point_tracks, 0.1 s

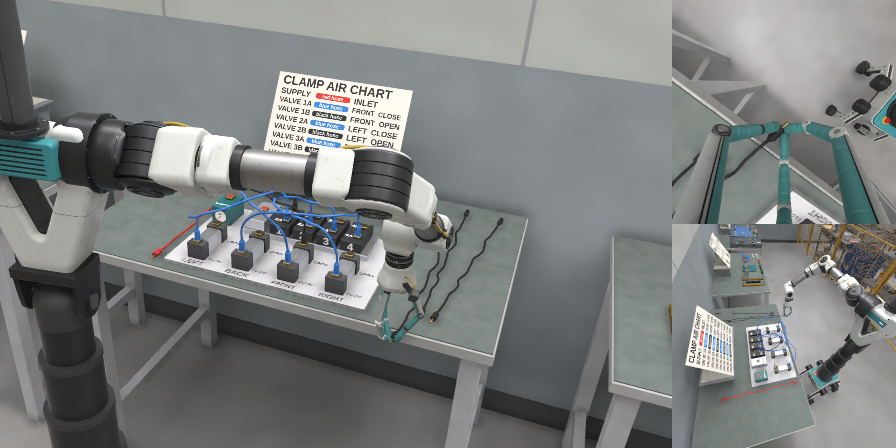R 124 257 1507, -4 87 49, -99 -12 12, 5, tips 0 -13 198, 6 4 197, -7 4 197. Base. Camera 1803, 5 -87 -48
0: (394.4, 292.8, 1.449)
1: (395.3, 337.0, 1.506)
2: (384.2, 335.4, 1.509)
3: (0.000, -0.013, 0.198)
4: (0.006, 0.004, 0.197)
5: (-0.007, 0.004, 0.197)
base: (0.000, 0.000, 0.000)

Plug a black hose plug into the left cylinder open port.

0: (389.9, 302.4, 1.417)
1: (389.5, 347.1, 1.474)
2: (380.5, 346.0, 1.476)
3: (0.000, 0.001, 0.193)
4: (0.006, -0.003, 0.196)
5: (-0.004, -0.007, 0.194)
